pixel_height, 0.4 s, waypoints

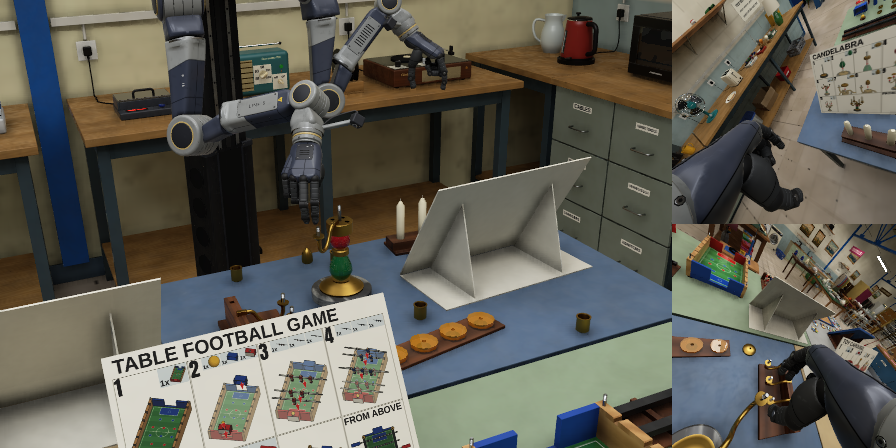R -62 563 1399, 1 100 -9, -12 -9 -99, 44, tips 15 17 125, 24 77 126, 6 76 125, -10 40 66, -22 39 59. L 234 444 1998, 0 100 0, -96 0 29, 43, tips 15 -7 124, 15 -87 126, 6 -44 74, -10 -40 66, -21 -39 60. Base. Camera 811, -1 39 92, 100 3 0

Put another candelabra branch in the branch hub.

R305210255502450500501t500500500i500499500m500499500r500500499l500500500 L427083367t500500500i500500500m500500500r500500500l500500500 B500500500
